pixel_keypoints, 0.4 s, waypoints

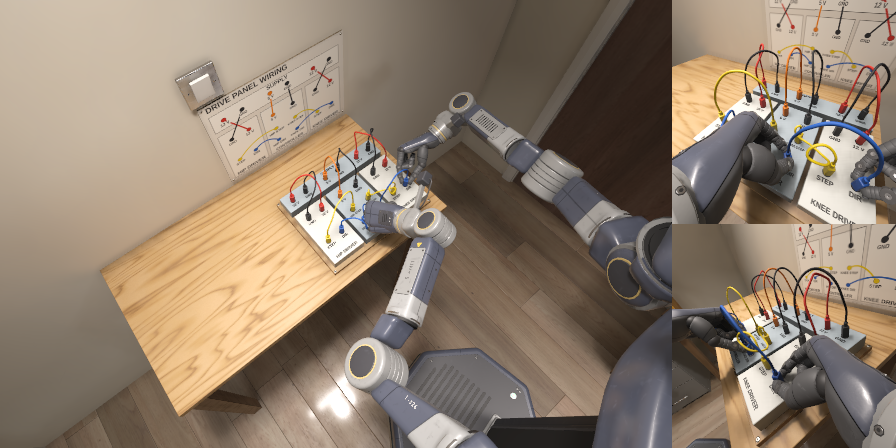R 194 -122 1067, -16 96 21, -98 -18 9, 0, tips 19 39 123, 17 58 125, 7 45 63, -10 43 56, -22 42 51. L 116 -46 1015, 11 -15 98, 99 9 -10, 0, tips 15 -39 123, 16 -58 126, 7 -45 62, -10 -43 56, -22 -41 51. Base. Camera 957, -3 -45 -89

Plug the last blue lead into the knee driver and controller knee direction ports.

R577371506573436506566435506t502537477i508459474m500500500r500500500l500500500 L543488525547480522539479522t507460477i509542473m500500500r500500500l501500500 B500500500
